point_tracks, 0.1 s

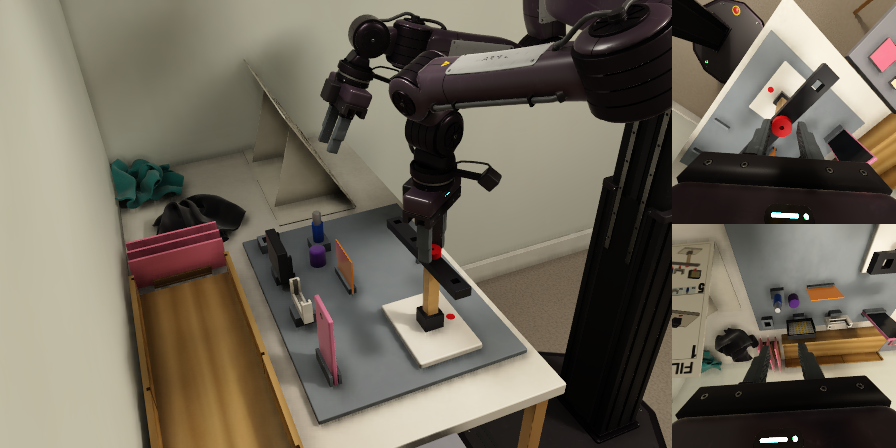R -13 -159 1149, -35 85 40, 34 51 -79, 40. L 155 38 968, 7 84 54, -55 48 -68, 37. Base. Camera 777, -6 -83 -56
0: (350.4, 81.8, 1.101)
1: (323.1, 134.4, 1.172)
2: (333.5, 146.8, 1.125)
10: (432.0, 181.7, 0.903)
11: (422.6, 255.4, 0.949)
12: (438.2, 237.5, 0.987)
base: (0.000, 0.000, 0.000)

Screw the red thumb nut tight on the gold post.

0: (350.4, 81.8, 1.101)
1: (323.1, 134.5, 1.173)
2: (333.5, 146.8, 1.125)
10: (431.8, 181.3, 0.903)
11: (431.3, 256.3, 0.945)
12: (429.7, 236.1, 0.992)
